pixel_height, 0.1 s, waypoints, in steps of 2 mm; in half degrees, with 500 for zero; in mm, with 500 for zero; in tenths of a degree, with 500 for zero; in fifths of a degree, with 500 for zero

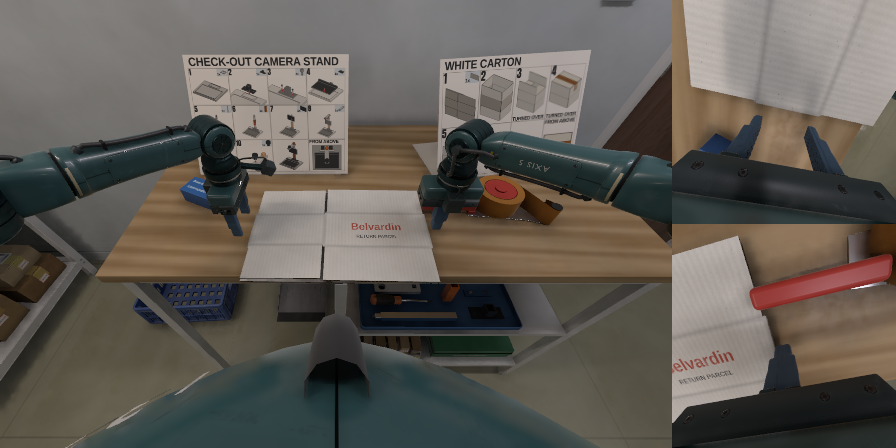R 228 468 423, 0 100 0, 100 0 -2, 0. L -216 466 433, -1 100 -1, -2 -1 -100, 60. Base. Head 0 48. Camera 1353, 0 74 67, 100 0 0

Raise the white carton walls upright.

R434224439500498500501 L242221439500497500500 B500500501 E501498
